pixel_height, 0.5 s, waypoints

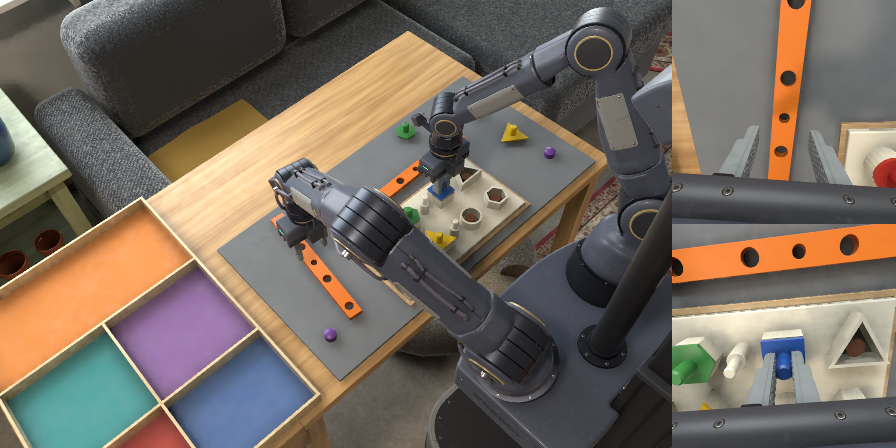R 154 1163 937, 0 100 0, 76 0 65, 15. L -137 1152 775, 1 100 0, 82 -1 57, 50. Base. Camera 1233, -6 81 59, 100 7 0

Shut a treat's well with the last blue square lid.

R440186066500500500495 L310246081 B500500500
